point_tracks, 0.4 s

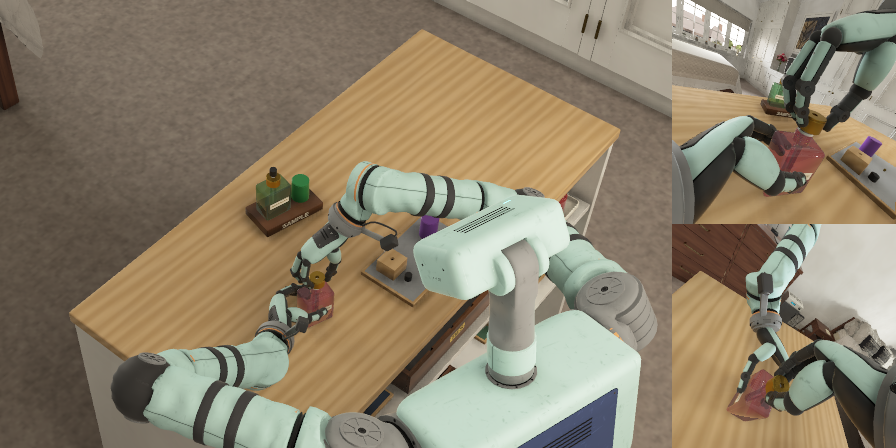R -31 94 1859, -3 67 74, -93 26 -28, 20, tips 13 22 104, 18 53 106, 4 55 105. L -38 137 1907, 74 -9 66, 56 63 -54, 34, tips 13 -15 104, 18 -62 105, 4 -63 105. Base. Camera 1544, 4 -67 -74
0: (318.2, 231.3, 1.770)
1: (327.4, 275.1, 1.865)
2: (305.7, 281.4, 1.854)
3: (0.013, 0.022, 0.104)
4: (0.018, 0.053, 0.106)
5: (0.004, 0.055, 0.105)
10: (258.5, 311.2, 1.828)
11: (321.5, 311.9, 1.893)
12: (304.5, 291.0, 1.922)
13: (0.013, -0.015, 0.104)
14: (0.018, -0.062, 0.105)
15: (0.004, -0.063, 0.105)
base: (0.000, 0.000, 0.000)

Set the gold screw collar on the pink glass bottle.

0: (317.9, 235.4, 1.778)
1: (323.2, 280.1, 1.870)
2: (309.6, 284.0, 1.863)
3: (0.014, 0.038, 0.100)
4: (0.017, 0.043, 0.102)
5: (0.004, 0.050, 0.103)
10: (258.3, 311.4, 1.828)
11: (319.1, 309.4, 1.897)
12: (306.5, 294.0, 1.919)
13: (0.014, -0.039, 0.097)
14: (0.017, -0.047, 0.102)
15: (0.004, -0.054, 0.103)
